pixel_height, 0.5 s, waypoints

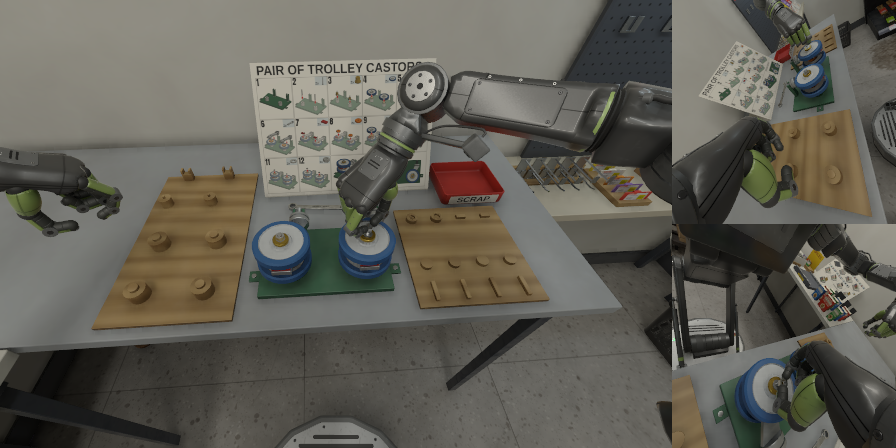R 53 369 318, 0 100 0, -77 0 -64, 2, tips 18 34 106, 19 58 108, 6 45 65, -10 41 58, -22 41 53. L -367 322 287, 0 100 1, -83 1 -56, 13, tips 18 -27 106, 17 -67 107, 6 -44 75, -10 -40 66, -22 -39 59. Base. Head 0 48. Camera 489, 0 75 67, 100 0 0

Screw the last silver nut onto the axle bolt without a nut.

R366230116499505500498t501503498i501496498m500500500r500500500l501499501 L092223167500500500501t500500500i500500500m500500500r500500500l500500500 B500500500 E501499
